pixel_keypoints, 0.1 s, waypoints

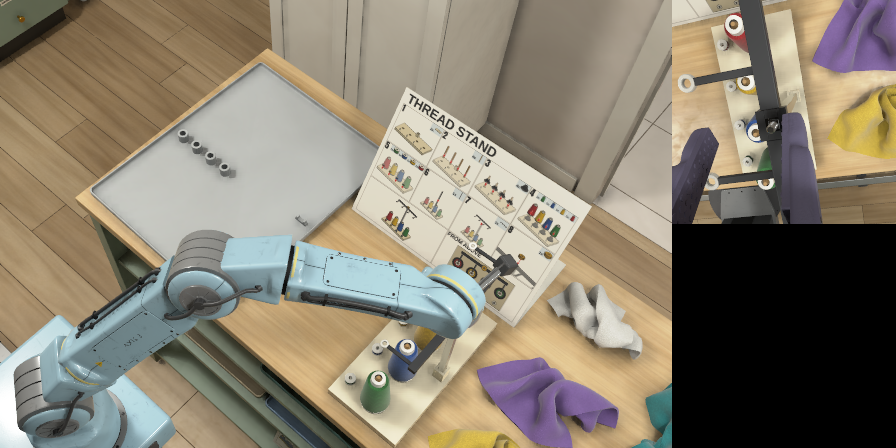R 208 134 1288, 30 15 94, 77 55 -33, 44. Base. Camera 1464, 2 -54 -84

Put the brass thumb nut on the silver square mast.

R612604493604596494639628495 B500500500
